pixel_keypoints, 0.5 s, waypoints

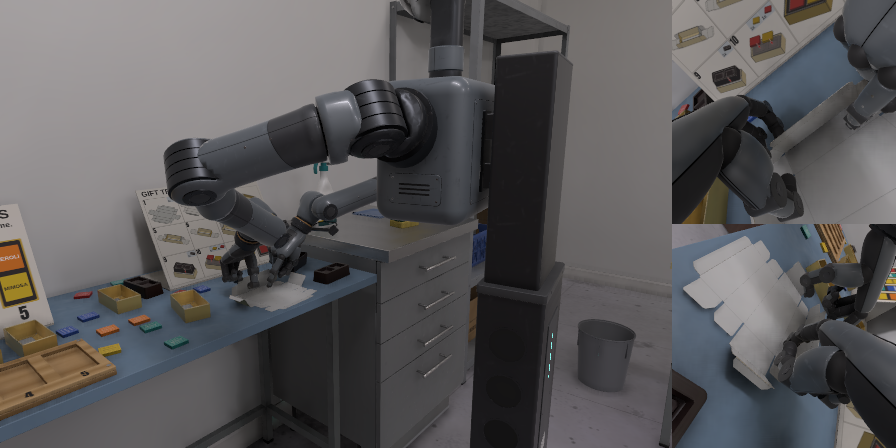R -151 145 1292, -17 88 45, -67 24 -71, 0, tips 35 77 94, 29 109 121, 6 41 64, -13 37 60. L -240 167 1174, 9 99 14, 77 2 -64, 23, tips 17 -19 107, 26 -74 109, 6 -44 75, -13 -40 67. Base. Camera 1229, -2 -98 -21

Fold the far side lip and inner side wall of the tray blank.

R453515498455570491449574491t500500500i500500500m500500500r500500500 L402527501410594506402591501t500495500i499509500m500500500r500500500 B500500500
